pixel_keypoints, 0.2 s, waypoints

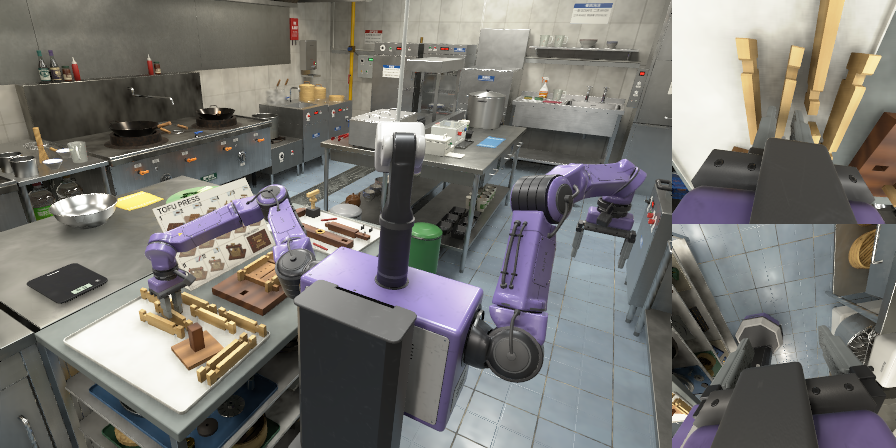R 670 84 1071, -2 91 42, 85 23 -47, 94. L -488 258 1247, -2 91 41, 59 -32 74, 24. Base. Camera 805, 2 -91 -42

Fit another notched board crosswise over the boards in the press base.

R772483500 L331579502343625502331636502 B500500500
